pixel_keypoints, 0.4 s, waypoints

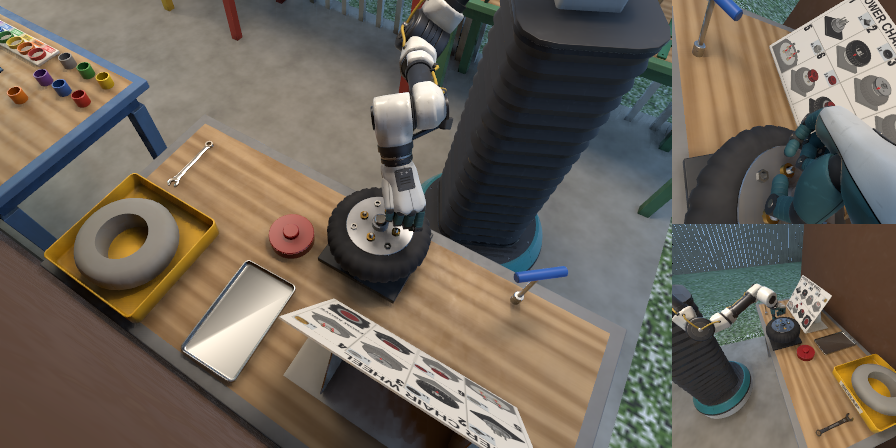R 144 -13 871, 0 51 86, 27 83 -50, 11, tips 17 28 106, 17 65 108, 6 43 74, -10 40 66, -21 39 60. Base. Camera 887, -1 -51 -86

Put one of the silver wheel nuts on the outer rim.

R575448544564489537568504541t500500500i500500500m500500500r500500500l500500500 B500500500
